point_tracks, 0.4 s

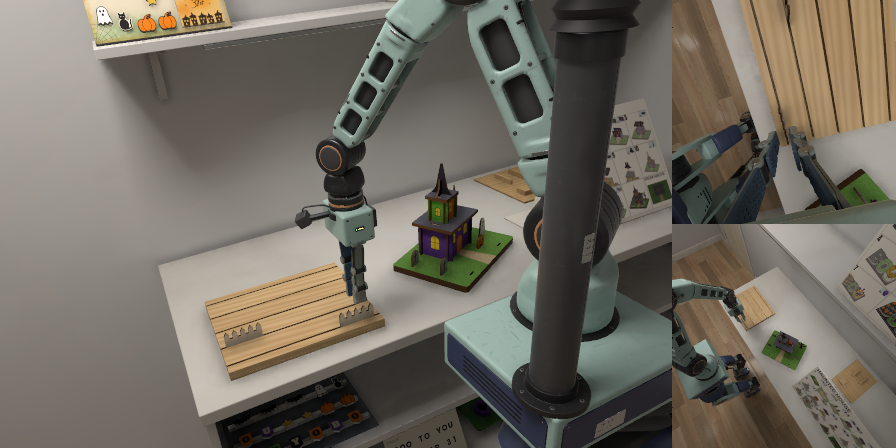R 38 127 994, 11 89 44, -40 -36 84, 20. Base. Camera 650, -10 -89 -44
0: (348.8, 233.6, 0.942)
1: (359.2, 292.9, 0.977)
2: (350.3, 283.2, 1.011)
base: (0.000, 0.000, 0.000)

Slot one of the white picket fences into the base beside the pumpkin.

0: (348.5, 239.4, 0.947)
1: (358.3, 298.3, 0.982)
2: (349.7, 288.5, 1.016)
